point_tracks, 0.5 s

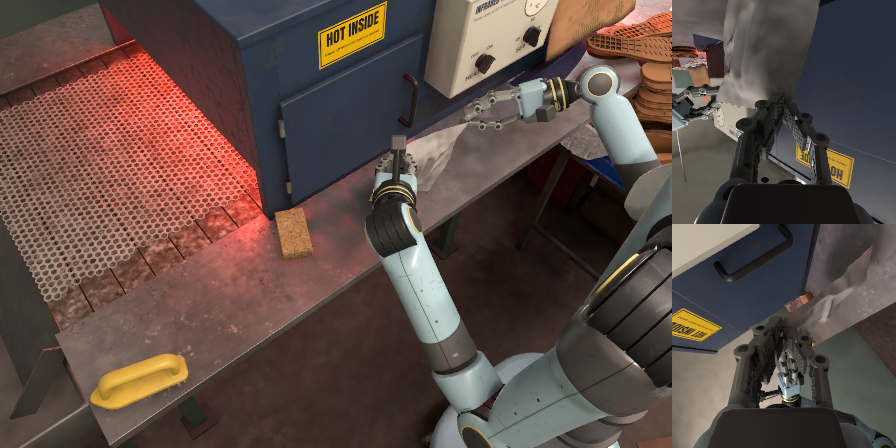R 260 -207 1044, -92 20 33, 33 84 42, 3. L 109 -115 972, 11 -54 83, -99 -10 7, 1. Camera 934, 0 -59 -81
0: (532.5, 100.2, 1.005)
1: (467.0, 111.7, 1.040)
2: (469.6, 122.4, 1.049)
10: (393.5, 192.0, 0.872)
11: (389.1, 159.1, 0.972)
12: (400.9, 160.1, 0.971)

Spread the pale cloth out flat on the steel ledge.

0: (551.1, 110.5, 0.986)
1: (483.9, 123.1, 1.019)
2: (487.0, 135.2, 1.029)
10: (411.8, 209.1, 0.851)
11: (405.7, 173.7, 0.952)
12: (416.9, 174.7, 0.950)
